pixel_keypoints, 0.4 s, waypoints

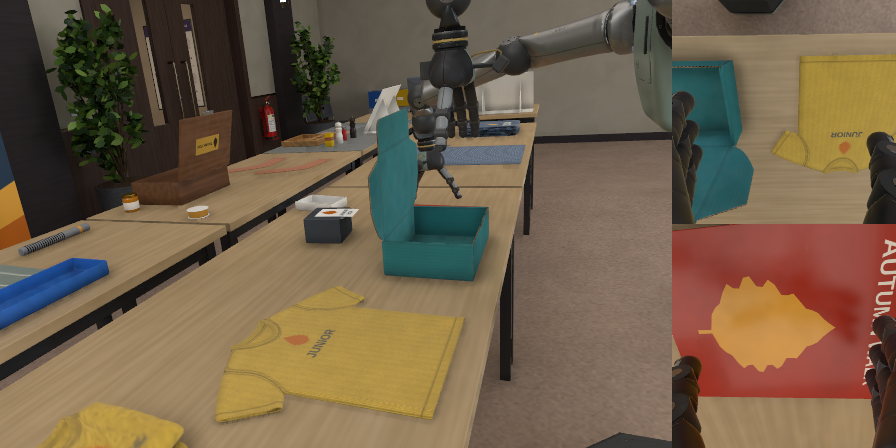R 309 -90 1590, 18 95 25, -88 4 47, 126, tips 0 -76 145, 23 74 147, 0 74 147, -23 74 147. L 210 -159 908, 10 95 29, -46 30 -84, 126, tips 0 76 145, 23 -74 147, 0 -74 147, -23 -74 147. Base. Camera 480, -9 -95 -30

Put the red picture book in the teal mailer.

R592400499620454499575458499t500500500i500500500m500500500r500499500 L614263499 B521500500
